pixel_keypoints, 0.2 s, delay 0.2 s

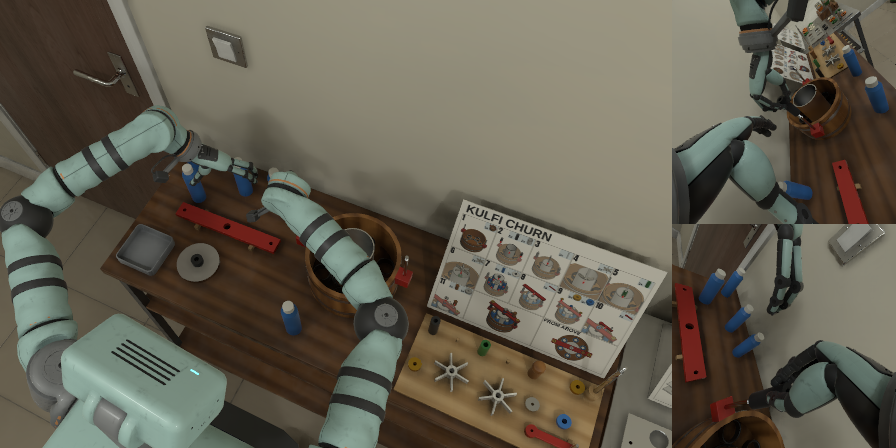R -91 -49 1289, 13 48 87, -12 -86 49, 10, tips 13 27 104, 18 45 105, 3 53 106. L -240 -88 1287, 3 50 86, -100 6 0, 81, tips 13 26 94, 18 -105 94, 4 -105 95. Base. Camera 1352, -4 -50 -86

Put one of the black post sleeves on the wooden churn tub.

R445423508458473510457462506t499511497i500498499m500491496 L377387500365440500412435500t500500500i500500500m500500500
